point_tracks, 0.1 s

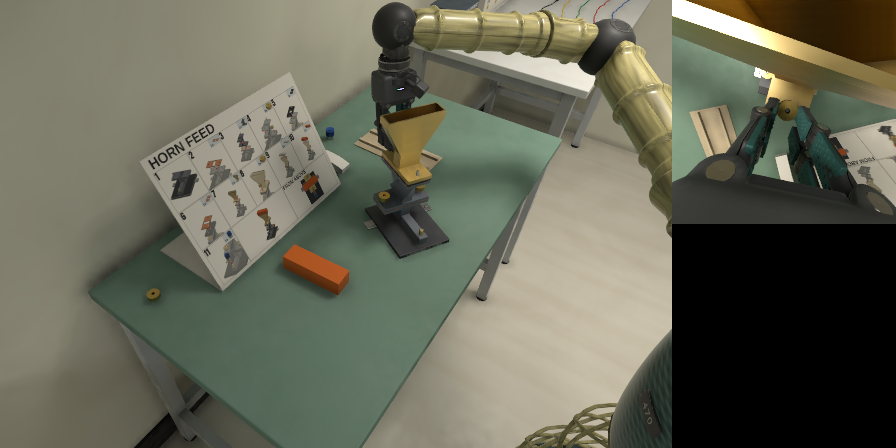R 126 -191 1039, 6 81 58, -91 28 -31, 24. Base. Camera 781, 1 -71 -70
0: (392.8, 82.8, 0.970)
1: (400.7, 134.2, 1.046)
2: (383.1, 138.8, 1.033)
base: (0.000, 0.000, 0.000)

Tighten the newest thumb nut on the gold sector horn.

0: (394.0, 82.5, 0.972)
1: (399.2, 134.9, 1.045)
2: (385.4, 137.6, 1.037)
